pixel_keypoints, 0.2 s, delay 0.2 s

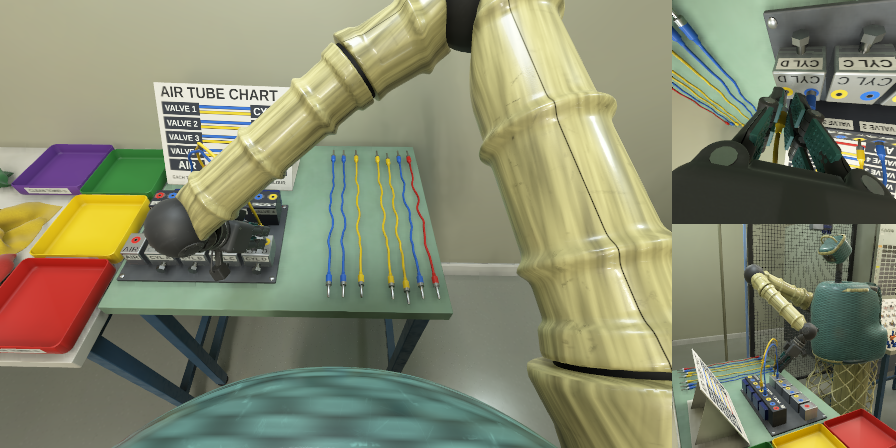R -173 26 673, 24 9 97, -92 -30 26, 13. Camera 1453, 0 -65 -76

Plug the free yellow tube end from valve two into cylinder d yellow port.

R389515512425522512417518507
